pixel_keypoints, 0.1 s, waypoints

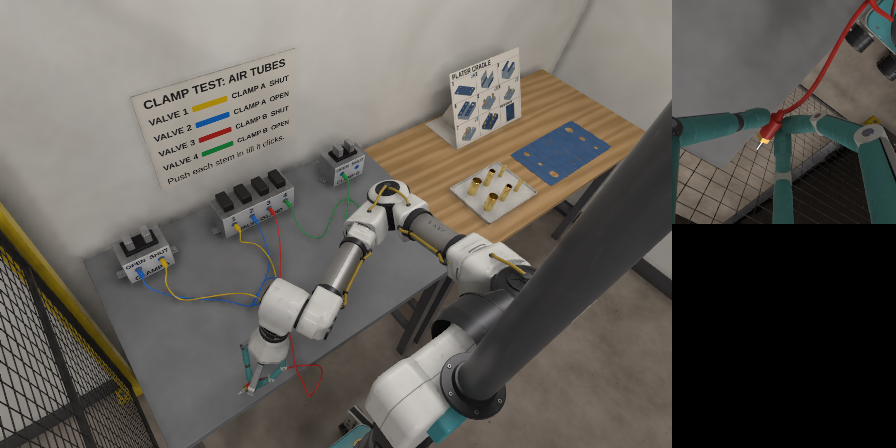R -183 365 986, -29 74 60, 69 60 -41, 6, tips 0 -20 199, 3 2 199, -5 2 200. Base. Camera 1955, 8 -62 -78

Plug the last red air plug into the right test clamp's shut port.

R431682493417720495426736492t500509497i485492493m516492493 B500500500
